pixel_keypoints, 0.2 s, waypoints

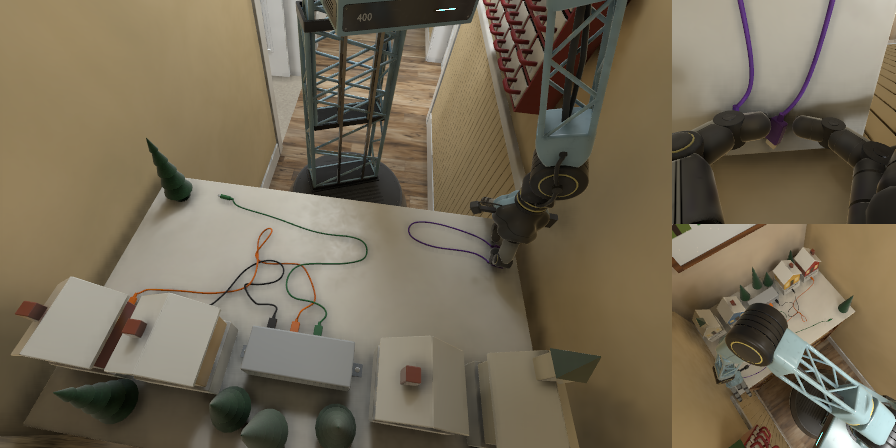R 390 53 769, 3 53 84, 28 -82 51, 20, tips 0 -25 159, 30 125 157, 0 18 160, -30 123 159. Base. Camera 676, 2 -54 -84

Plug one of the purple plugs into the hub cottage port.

R677492502656540504657524499t500504500i500501500m500500500r500502498 B500500500
